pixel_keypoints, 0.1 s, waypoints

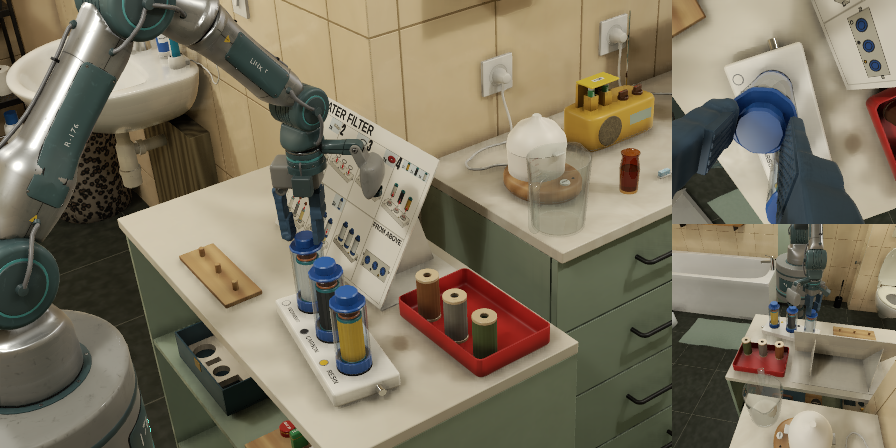R -38 19 1725, 9 86 50, 97 3 -23, 36. Base. Camera 1838, -10 -86 -50

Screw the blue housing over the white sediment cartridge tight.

R471428501458515502497518500 B500501500
